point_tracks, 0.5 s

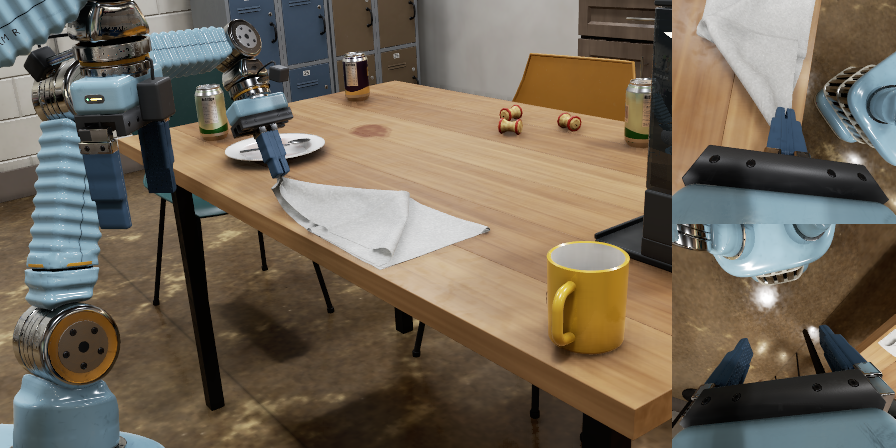R -193 -26 783, 8 93 35, 21 -36 91, 94. L -94 -92 1329, 35 93 -10, -84 26 -48, 2. Camera 439, -8 -93 -35
0: (116.4, 73.8, 0.741)
1: (110.8, 216.7, 0.731)
2: (161.9, 178.5, 0.835)
10: (253.6, 101.5, 1.341)
11: (272.4, 169.2, 1.324)
12: (283.7, 166.2, 1.334)

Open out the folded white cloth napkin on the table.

0: (116.1, 73.8, 0.741)
1: (110.7, 216.7, 0.731)
2: (161.9, 178.4, 0.835)
10: (240.9, 122.2, 1.406)
11: (260.4, 185.1, 1.380)
12: (271.5, 182.1, 1.391)
